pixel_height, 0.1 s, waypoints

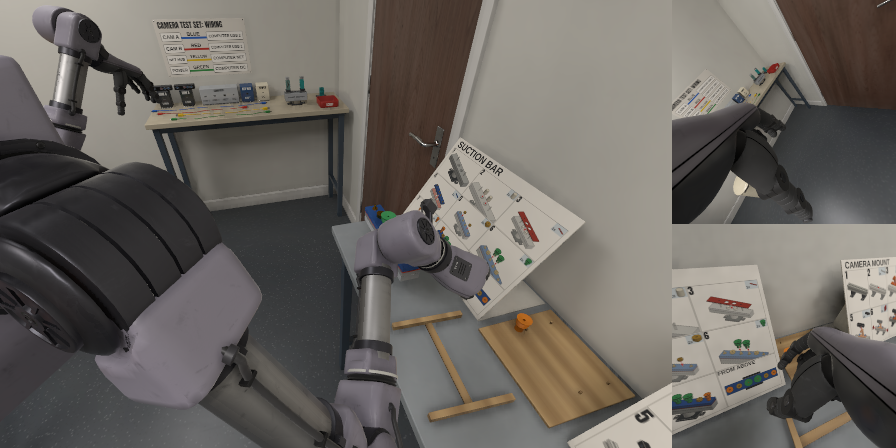R 263 478 444, 23 82 52, 90 2 -44, 26, tips 15 19 125, 23 75 125, 5 44 74, -11 40 66, -27 38 59. L -555 277 895, 0 100 0, -35 0 -94, 96, tips 15 12 123, 26 -105 124, 5 -106 125, -16 -106 122, -40 -102 103. Base. Camera 623, 0 62 79, 100 -1 0

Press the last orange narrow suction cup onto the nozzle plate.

R481290125500500500501t500500500i500500500m500500500r500501499l500500499 L138104346500500500500 B500500500
